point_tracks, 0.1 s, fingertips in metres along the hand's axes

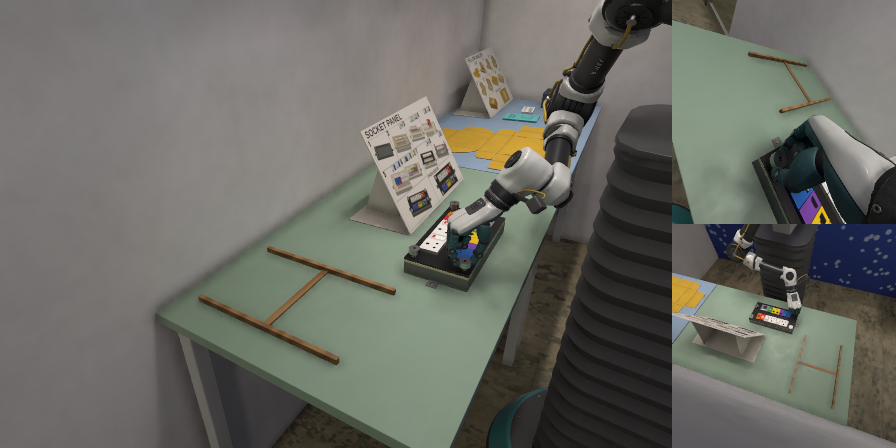R 274 77 933, 3 88 48, -100 4 -1, 11, tips 15 28 125, 16 63 126, 7 44 70, -10 42 63, -22 41 57. Base. Camera 599, -4 -87 -48
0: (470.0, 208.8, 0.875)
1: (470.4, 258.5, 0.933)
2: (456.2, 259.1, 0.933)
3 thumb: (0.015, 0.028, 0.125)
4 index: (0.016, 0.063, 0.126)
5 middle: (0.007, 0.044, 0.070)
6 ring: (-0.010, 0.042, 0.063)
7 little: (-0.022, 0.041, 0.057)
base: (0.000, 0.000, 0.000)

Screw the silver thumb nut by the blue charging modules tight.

0: (469.9, 208.9, 0.875)
1: (471.5, 258.6, 0.933)
2: (455.1, 259.3, 0.932)
3 thumb: (0.017, 0.024, 0.124)
4 index: (0.014, 0.067, 0.125)
